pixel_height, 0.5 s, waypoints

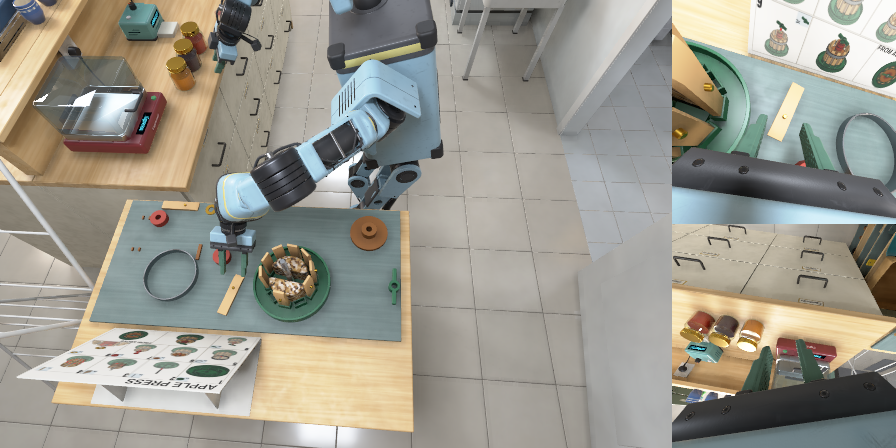R -410 808 991, -53 84 12, 20 26 -95, 34. L -326 973 358, -14 75 -64, -99 -10 10, 46. Base. Camera 1051, -4 89 45, 100 4 0

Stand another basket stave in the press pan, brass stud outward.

R216063242 L233269075482526492500 B500500500
